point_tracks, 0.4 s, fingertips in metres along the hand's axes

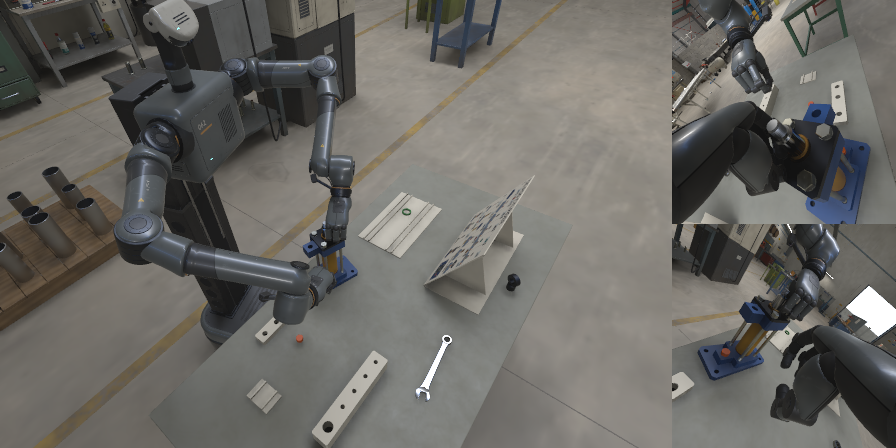R -42 186 1045, 17 50 85, 39 -83 40, 11, tips 17 27 107, 26 66 109, 6 44 75, -13 40 66. L -7 43 1174, 1 73 69, 11 -68 72, 0, tips 11 -42 107, 24 -41 98, 6 -44 75, -13 -40 67. Base. Camera 1839, -6 -71 -70
0: (310.4, 273.2, 0.943)
1: (317.7, 294.8, 1.038)
2: (322.3, 284.7, 1.051)
3 thumb: (0.017, 0.027, 0.107)
4 index: (0.026, 0.066, 0.109)
5 middle: (0.006, 0.044, 0.075)
6 ring: (-0.013, 0.040, 0.066)
10: (332.2, 207.9, 1.092)
11: (333.2, 234.6, 1.182)
12: (332.5, 239.1, 1.167)
13 thumb: (0.011, -0.042, 0.107)
14 index: (0.024, -0.041, 0.098)
15 middle: (0.006, -0.044, 0.075)
16 ring: (-0.013, -0.040, 0.067)
base: (0.000, 0.000, 0.000)

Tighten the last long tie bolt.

0: (311.5, 273.8, 0.943)
1: (318.6, 295.2, 1.039)
2: (323.1, 285.2, 1.051)
4 index: (0.026, 0.066, 0.108)
10: (337.9, 203.9, 1.078)
11: (340.6, 229.9, 1.172)
12: (340.7, 238.0, 1.145)
13 thumb: (0.017, -0.028, 0.108)
14 index: (0.027, -0.080, 0.111)
15 middle: (0.006, -0.043, 0.074)
16 ring: (-0.013, -0.040, 0.066)
base: (0.000, 0.000, -0.001)
